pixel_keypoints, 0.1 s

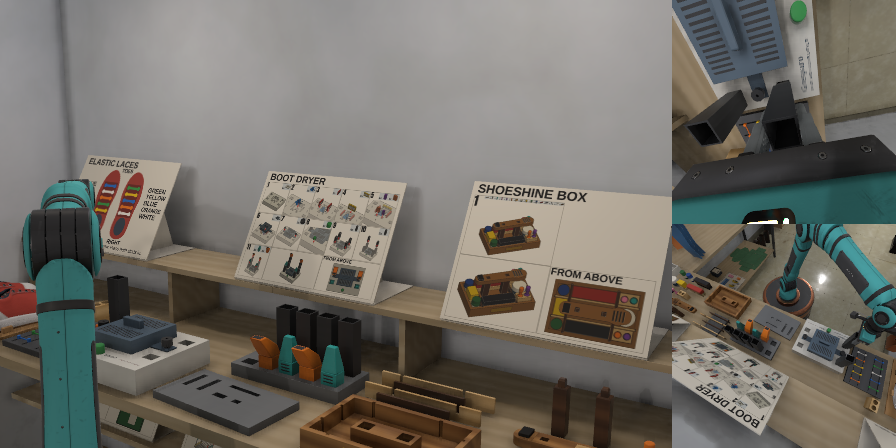R -613 157 1790, 0 98 19, -56 16 -81, 33. Camera 1461, 0 -98 -19

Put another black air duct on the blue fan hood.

R243525500253595498239601502
